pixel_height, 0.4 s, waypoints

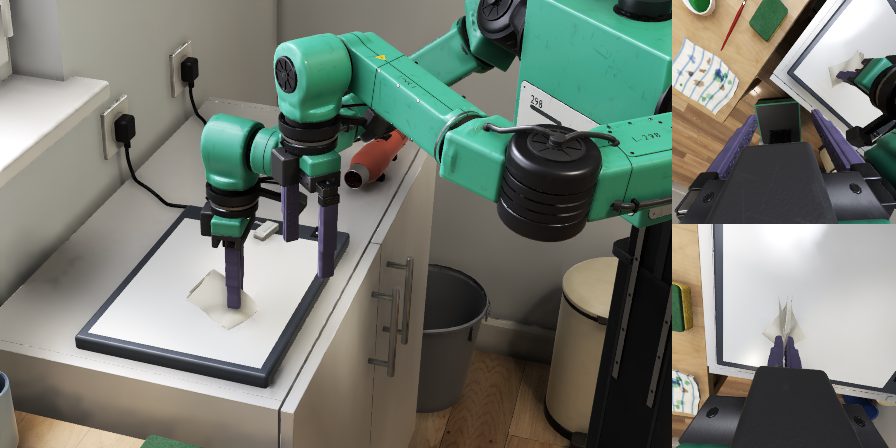R -112 843 1253, 0 100 0, 17 0 99, 3. L -14 692 1134, 0 100 0, -48 0 88, 80. Camera 896, 1 50 87, 100 -3 0

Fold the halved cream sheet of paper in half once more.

R234288065500500500497 L307248204500500500500
